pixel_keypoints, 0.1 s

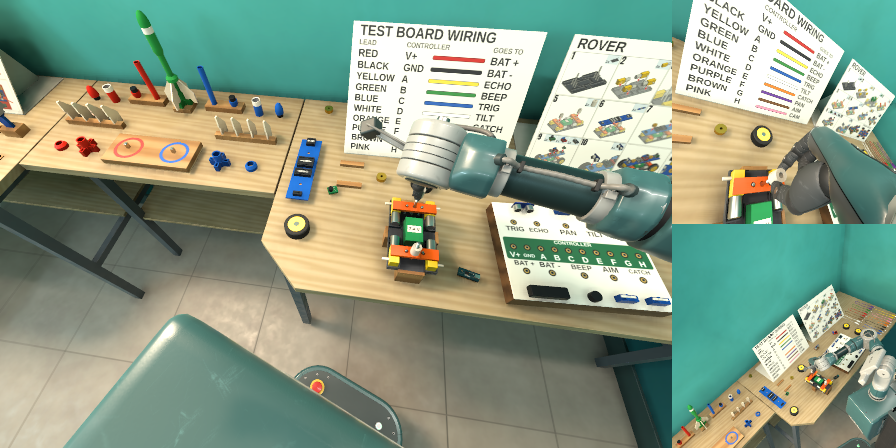R 171 -67 577, 0 50 87, 62 -68 39, 4, tips 16 33 124, 16 59 125, 7 45 63, -10 43 56, -22 42 51. Base. Head 28 58. Camera 1348, 0 -52 -85

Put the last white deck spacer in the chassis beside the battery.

R603385510582455510587446506t501514495i502485495m500499500r500500500l501499500 B500500500
